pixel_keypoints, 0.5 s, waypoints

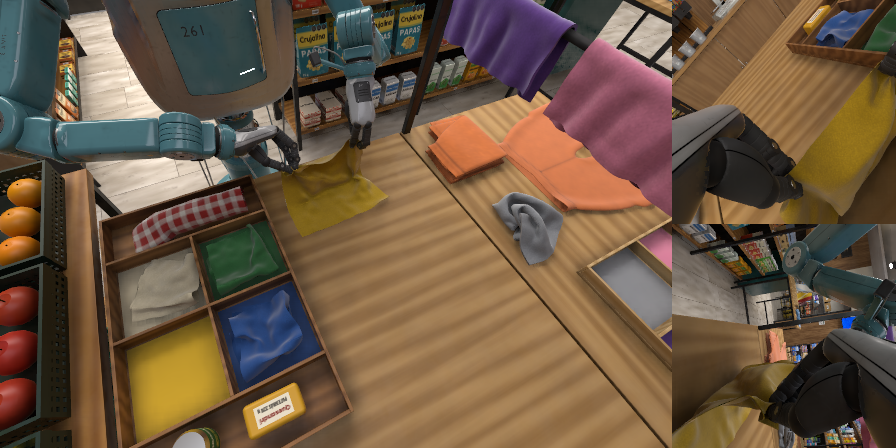R -104 -128 671, 60 57 57, 57 -80 20, 0, tips 12 42 123, 17 52 124, 3 52 125. L 44 -189 700, -4 54 84, -26 -82 51, 0, tips 14 -40 125, 22 -47 125, 4 -50 125. Base. Camera 1379, 4 -53 -85

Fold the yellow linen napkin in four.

R414355501450422502457409504t507522490i502485493m501492496 L524312505t504472487i498516492m501510495 B500500500
